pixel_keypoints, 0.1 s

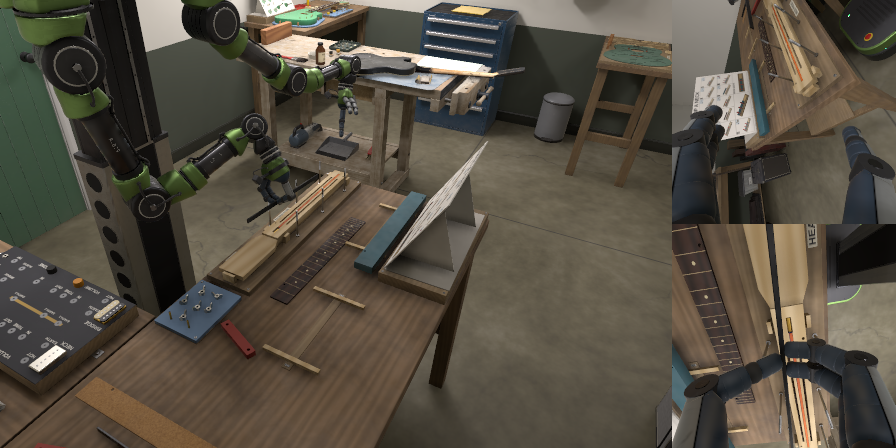R -176 -61 1444, -2 82 57, -84 -32 44, 0, tips 0 -9 128, 12 8 130, -12 8 131. L 43 -391 1857, 6 92 -40, -29 40 87, 126, tips 0 75 145, 12 -74 147, -12 -74 147. Base. Camera 1787, 2 -82 -57

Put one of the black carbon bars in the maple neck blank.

R451403533454455533451454530t500504498i500497498m500496498 L508310500 B500500500
